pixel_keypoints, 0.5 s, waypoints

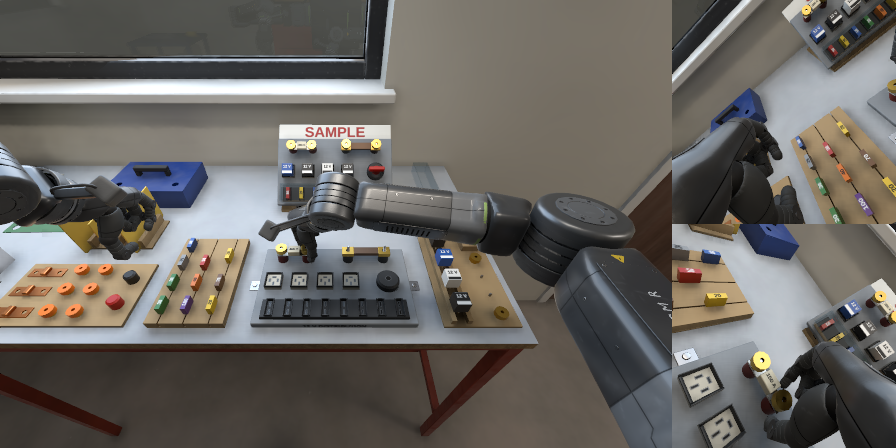R -68 54 610, 0 73 68, -51 -59 63, 23, tips 15 19 124, 15 70 125, 6 44 74, -10 40 66, -21 39 60. L -331 29 477, 0 73 68, -1 68 -73, 19, tips 17 -23 107, 17 -71 108, 6 -43 74, -10 -40 66, -21 -39 60. Base. Head 0 40. Camera 511, 0 -73 -68

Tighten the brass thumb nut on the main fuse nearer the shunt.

R466470498473540506467527490t500515500i500499500m500501501r500500501l500500500 L268437500302534504312513496t500500500i500501500m500500499r500500500l500500500 B500500500
